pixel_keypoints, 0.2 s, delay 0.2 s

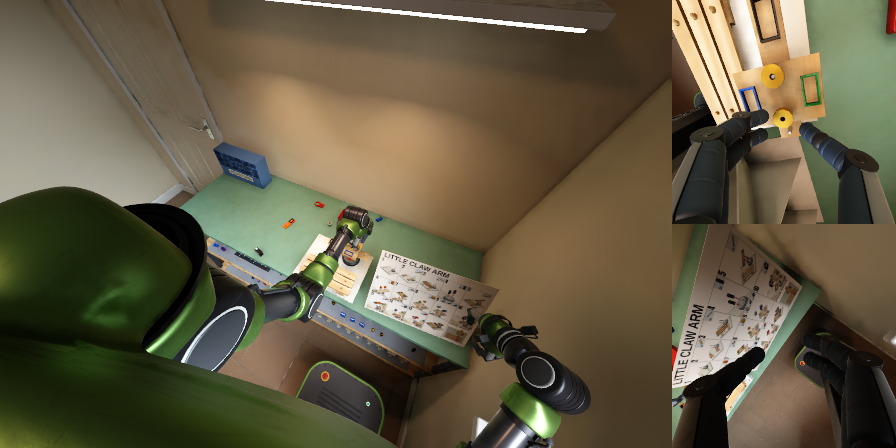R 385 301 617, 13 41 90, 21 88 -43, 41, tips 0 -30 145, 12 28 147, -12 29 147. L 104 89 1011, -7 67 74, 70 -50 51, 34, tips 0 26 146, 12 -25 147, -12 -25 147. Base. Camera 1824, 0 -61 -79

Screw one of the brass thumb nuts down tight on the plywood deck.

R660663500631641503644681497t500501500i500500500m500501500 L525506519524528514518536520t500494500i500506500m500506500 B500500500
